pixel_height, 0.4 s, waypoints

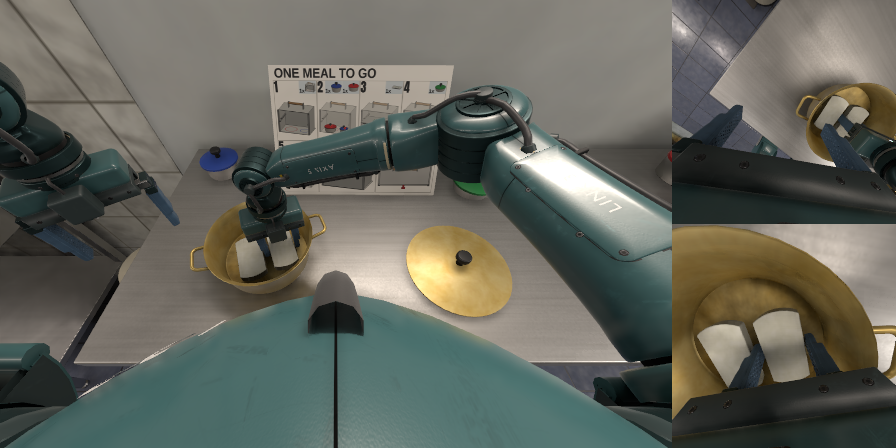R -122 456 295, 0 100 0, 93 0 36, 57. L -315 301 218, 0 100 0, 84 0 54, 110. Base. Head 0 52. Camera 475, 0 79 62, 100 0 0

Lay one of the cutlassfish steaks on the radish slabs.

R280244022500500500501 B500500500
